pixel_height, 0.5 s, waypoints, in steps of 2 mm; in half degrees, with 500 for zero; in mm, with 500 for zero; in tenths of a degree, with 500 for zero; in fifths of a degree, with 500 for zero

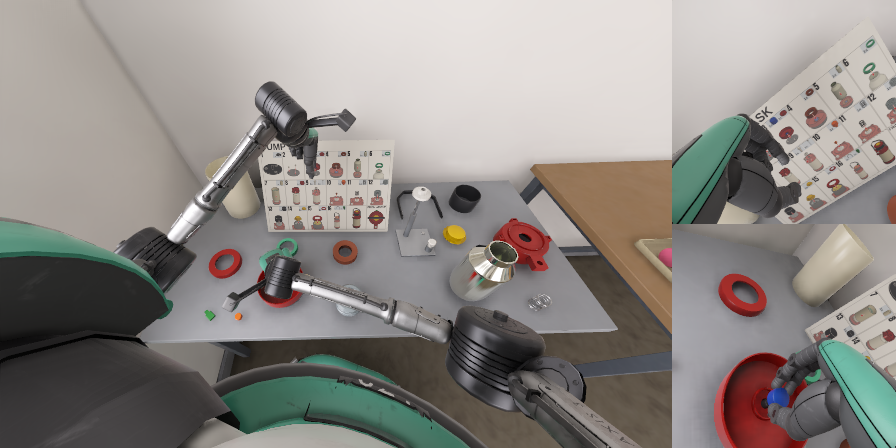R -172 572 259, 1 100 2, -53 -1 85, 15, tips 15 31 124, 24 60 125, 6 62 125, -10 42 56, -22 42 50. L -68 359 459, 0 100 0, -5 0 -100, 12, tips 15 -28 125, 15 -66 125, 6 -44 74, -10 -40 66, -22 -39 59. Base. Head 19 48. Camera 1343, -2 79 61, 100 2 0

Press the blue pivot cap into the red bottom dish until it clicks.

R278278381501500501486t503526490i498487495m500486494r500500500l501499500 L312167492500500500499t500499499i500500500m500500500l500500500 B500500500
